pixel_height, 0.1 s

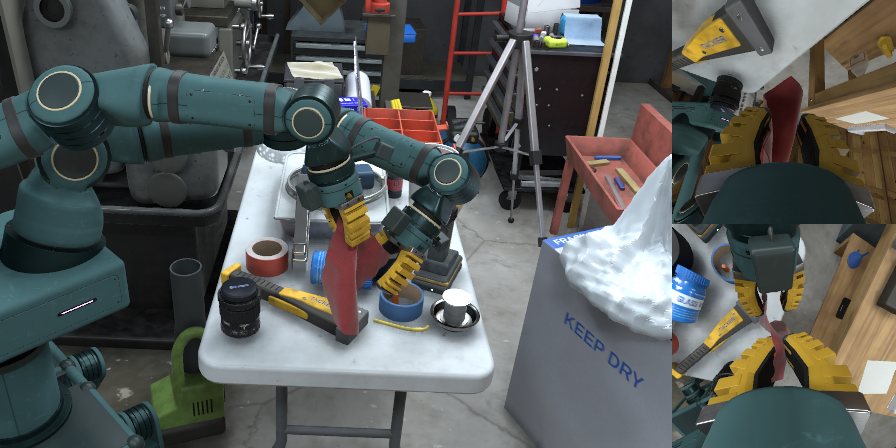R 45 524 867, 32 94 -5, 48 -21 -85, 0. L 94 616 891, -58 74 -33, 49 -1 -87, 33. Camera 772, 2 51 86, 100 -4 0

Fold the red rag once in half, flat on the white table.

R351233248500500500499 L379274159500500500467
